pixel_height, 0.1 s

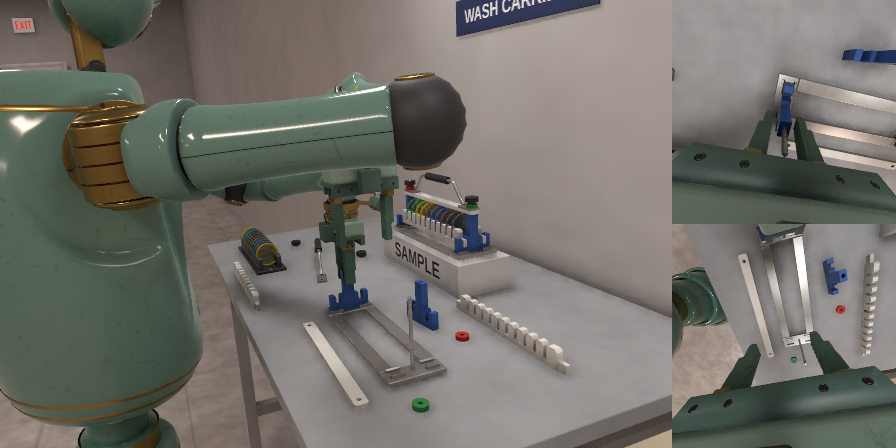R 28 224 804, 0 100 0, 94 0 35, 70. L -6 352 979, 0 100 -1, 34 -1 -94, 30. Base. Camera 434, -2 24 97, 100 8 0

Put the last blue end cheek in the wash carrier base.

R384243183500495500471 L345261109 B500500500
